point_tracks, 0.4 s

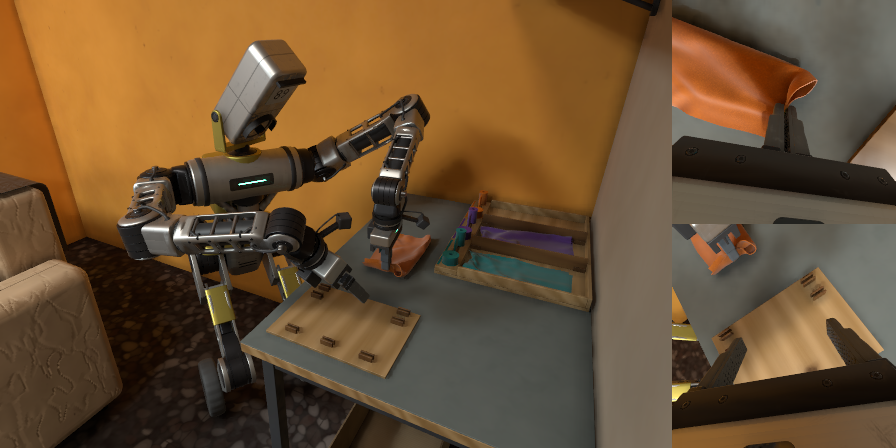R 17 121 829, 48 53 70, 64 33 -70, 100. L 128 101 1044, 6 84 54, -41 52 -75, 3. Base. Camera 1321, -1 -90 -44
0: (312.4, 254.3, 0.746)
1: (324.9, 270.6, 0.871)
2: (363.6, 296.4, 0.788)
10: (385.9, 223.2, 0.978)
11: (384.0, 265.4, 1.035)
12: (386.9, 260.1, 1.052)
base: (0.000, 0.000, 0.000)

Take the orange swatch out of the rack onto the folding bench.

0: (312.4, 254.4, 0.746)
1: (324.9, 270.6, 0.871)
2: (363.6, 296.5, 0.788)
10: (385.4, 225.8, 0.977)
11: (383.4, 268.4, 1.032)
12: (386.4, 262.5, 1.051)
base: (0.000, 0.000, -0.001)
